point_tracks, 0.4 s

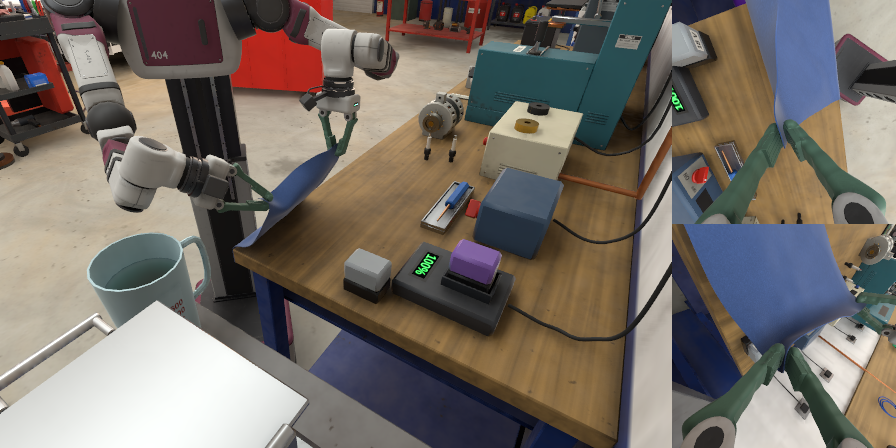R -137 -45 744, 80 27 54, 39 -91 -12, 2. L 2 -168 882, -2 87 49, -84 -28 46, 2. Camera 1453, 0 -81 -59
0: (200.6, 178.2, 0.678)
1: (260.6, 204.4, 0.745)
2: (264.8, 193.9, 0.742)
10: (337.2, 93.1, 0.823)
11: (331.8, 147.3, 0.887)
12: (340.0, 149.2, 0.877)

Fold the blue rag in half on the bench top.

0: (200.1, 175.2, 0.675)
1: (260.6, 201.3, 0.741)
2: (264.5, 191.6, 0.739)
10: (337.2, 90.4, 0.820)
11: (332.0, 145.2, 0.883)
12: (339.7, 146.9, 0.874)
